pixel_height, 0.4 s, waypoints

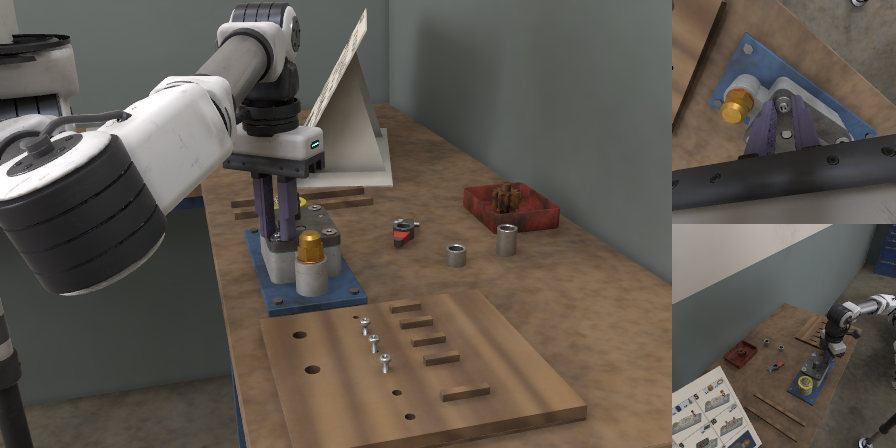R -79 305 786, 0 100 0, -89 0 46, 18. Base. Camera 383, -1 36 93, 100 3 0

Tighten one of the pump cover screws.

R277226078500500500482 B500500500
